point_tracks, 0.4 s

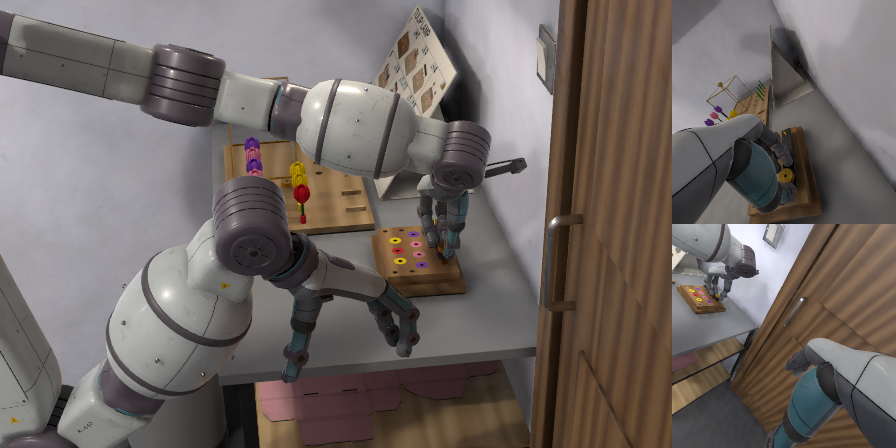R 12 158 1370, 3 87 49, 90 -23 36, 119, tips 21 -13 152, 30 130 154, 6 130 155. L 187 30 1942, 4 87 49, 32 45 -83, 25, tips 21 -35 153, 34 -80 155, 8 -79 154. Base. Camera 1068, -3 -87 -49
0: (341.7, 268.9, 1.312)
1: (292.4, 368.2, 1.346)
2: (394.9, 337.0, 1.395)
3: (0.021, -0.013, 0.152)
4: (0.030, 0.130, 0.154)
5: (0.006, 0.130, 0.155)
10: (443.3, 178.9, 1.883)
11: (447.9, 246.6, 1.923)
12: (437.6, 234.6, 1.960)
13: (0.021, -0.035, 0.153)
14: (0.034, -0.080, 0.155)
15: (0.008, -0.079, 0.154)
base: (0.000, 0.000, 0.000)

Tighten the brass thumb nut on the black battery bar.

0: (341.3, 268.5, 1.312)
1: (292.1, 367.9, 1.346)
2: (394.5, 336.6, 1.396)
10: (442.6, 179.7, 1.882)
11: (446.7, 247.2, 1.924)
12: (436.8, 235.4, 1.960)
14: (0.034, -0.079, 0.155)
15: (0.008, -0.080, 0.154)
